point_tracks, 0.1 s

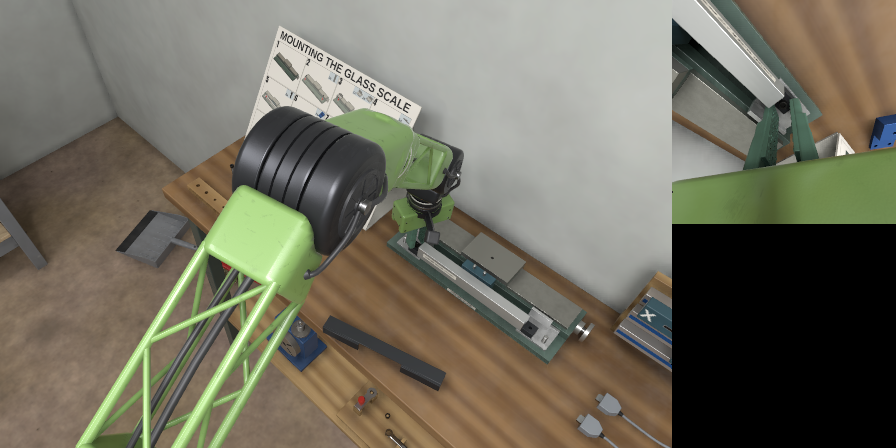R 170 42 1165, 0 62 78, -94 27 -22, 17. Base. Camera 1851, 0 -62 -78
0: (422.1, 206.6, 1.071)
1: (422.6, 240.4, 1.169)
2: (407.0, 245.2, 1.161)
base: (0.000, 0.000, 0.000)

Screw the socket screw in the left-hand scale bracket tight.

0: (420.6, 206.9, 1.071)
1: (419.4, 238.7, 1.172)
2: (407.4, 247.7, 1.157)
